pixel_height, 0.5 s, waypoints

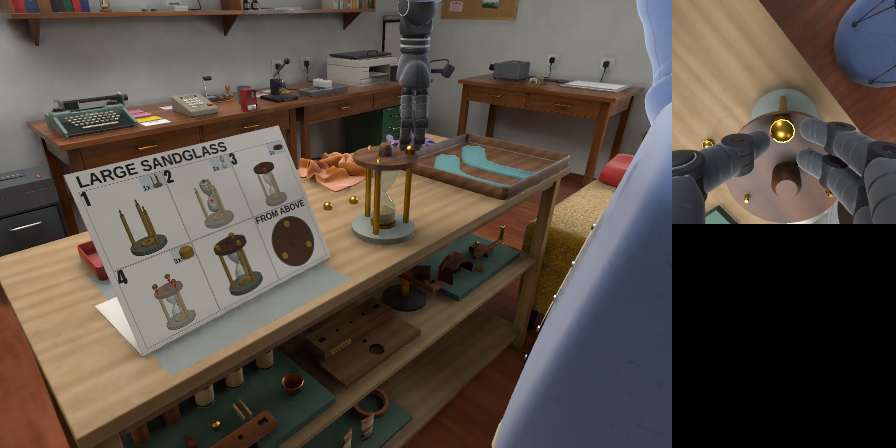R 160 265 976, 0 100 0, -1 0 -100, 25, tips 0 -24 176, 15 23 178, -15 23 178. Base. Camera 493, 0 44 90, 100 1 0

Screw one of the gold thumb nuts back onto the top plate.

R407137228500389501500t500500500i500500500m500500500 B500500500
